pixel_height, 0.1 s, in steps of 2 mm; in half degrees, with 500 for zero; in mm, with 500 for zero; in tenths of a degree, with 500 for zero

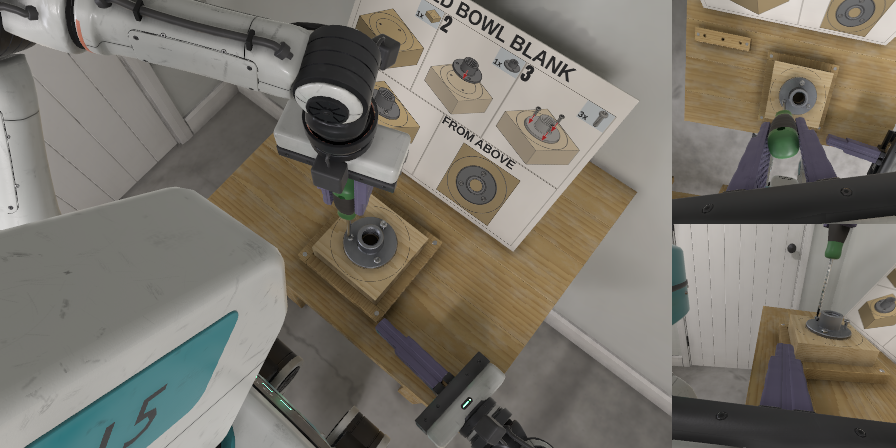R 36 790 115, -69 17 71, 72 0 70, 0. L -17 616 255, 0 100 0, 93 0 -36, 31. Base. Camera 1641, -5 94 34, 100 5 0

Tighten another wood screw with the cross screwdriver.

R385329426 L345197512500453500469 B500500500
